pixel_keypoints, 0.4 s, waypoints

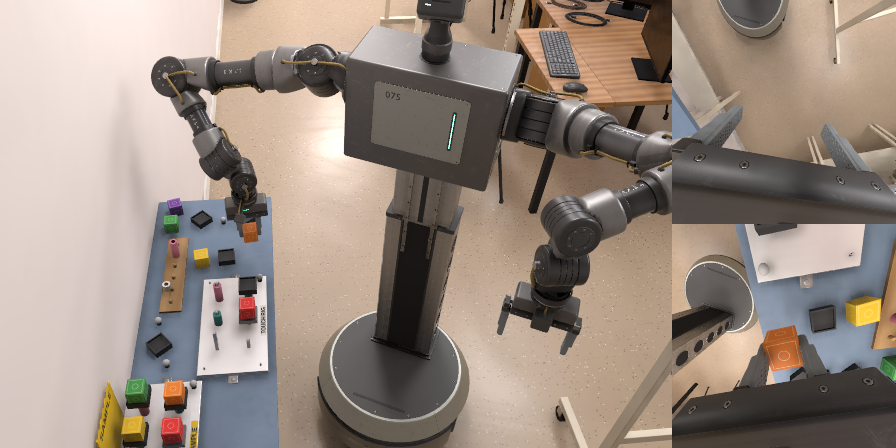R -243 20 1759, 1 70 71, -98 13 -12, 39. L 380 219 1202, -2 72 70, 93 27 -26, 110. Base. Camera 1359, 2 -72 -70

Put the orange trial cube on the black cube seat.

R403508433413551437406552441 L710609500 B500500500
